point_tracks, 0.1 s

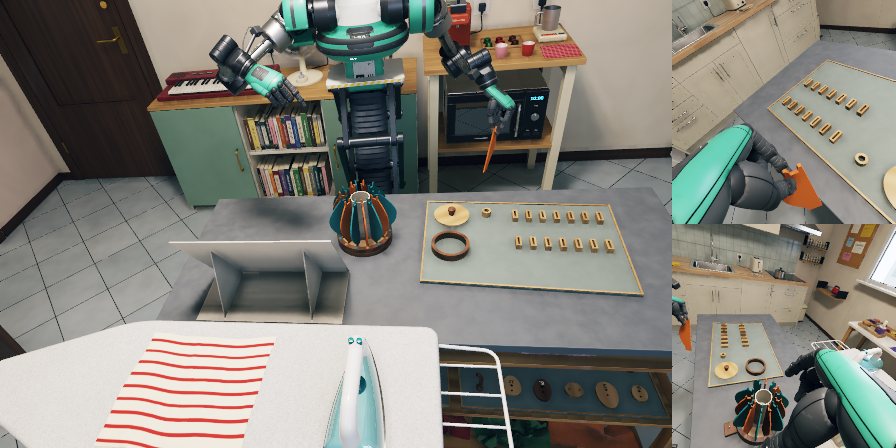R -122 -341 1276, 52 53 67, 64 29 -71, 61, tips 15 -6 125, 15 97 126, 6 44 75, -10 40 66, -21 39 60. L 504 -296 1446, -8 87 48, -87 -30 40, 0, tips 15 -41 124, 17 -54 125, 6 -45 63, -10 -43 56, -22 -42 51. Base. Camera 1764, -13 -76 -63
0: (264.4, 68.5, 1.195)
1: (283.2, 99.5, 1.305)
2: (299.7, 102.3, 1.247)
3: (0.015, -0.006, 0.125)
4: (0.015, 0.097, 0.126)
5: (0.006, 0.044, 0.075)
6: (-0.010, 0.040, 0.066)
7: (-0.021, 0.039, 0.060)
10: (504.3, 90.9, 1.388)
11: (491.3, 128.7, 1.450)
12: (497.7, 130.1, 1.442)
13: (0.015, -0.041, 0.124)
14: (0.017, -0.054, 0.125)
15: (0.006, -0.045, 0.063)
16: (-0.010, -0.043, 0.056)
17: (-0.022, -0.042, 0.051)
base: (0.000, 0.000, 0.000)

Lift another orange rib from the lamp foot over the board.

0: (275.2, 77.0, 1.222)
1: (296.5, 108.1, 1.323)
2: (305.2, 114.3, 1.263)
3: (0.015, 0.000, 0.125)
4: (0.015, 0.091, 0.126)
7: (-0.021, 0.038, 0.060)
10: (508.1, 94.3, 1.375)
11: (492.4, 131.6, 1.438)
12: (498.8, 133.3, 1.432)
13: (0.018, -0.052, 0.120)
14: (0.018, -0.044, 0.121)
15: (0.006, -0.045, 0.062)
16: (-0.011, -0.043, 0.056)
